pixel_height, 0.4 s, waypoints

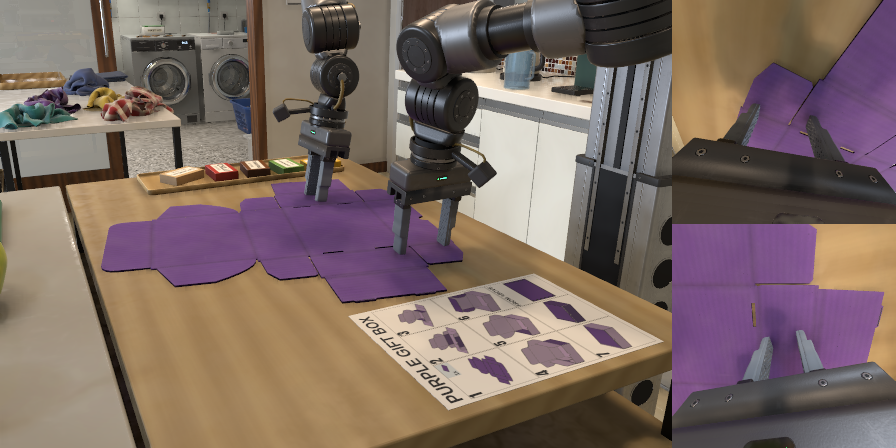R -36 335 1121, -16 98 -8, -47 0 88, 34. L 126 335 876, -6 99 12, -89 0 -46, 66. Base. Camera 351, 0 33 94, 100 0 0

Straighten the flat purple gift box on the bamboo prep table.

R315192014500490500499 L435239010500489500501 B500500500
